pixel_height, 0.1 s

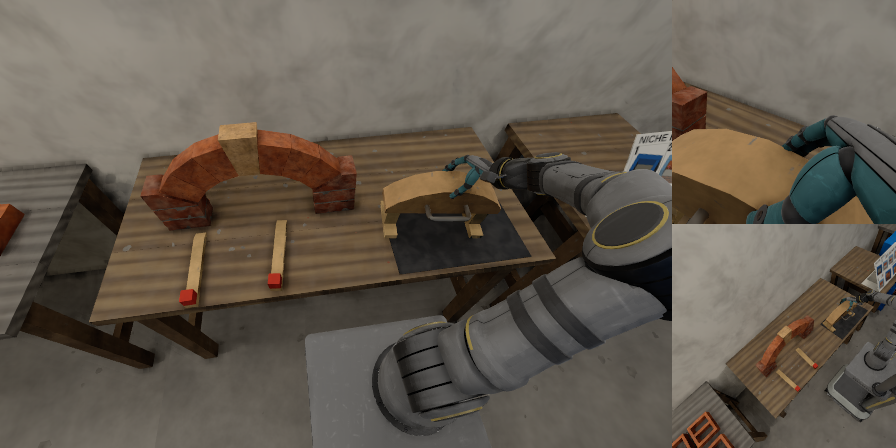R 280 536 499, -49 87 7, -1 -8 100, 62, tips 12 4 105, 17 78 106, 3 78 105. Base. Head -8 55. Camera 772, 0 82 57, 100 0 0

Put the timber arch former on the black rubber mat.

R474181226495505494485t504536493i500477499m501486499 B500500500
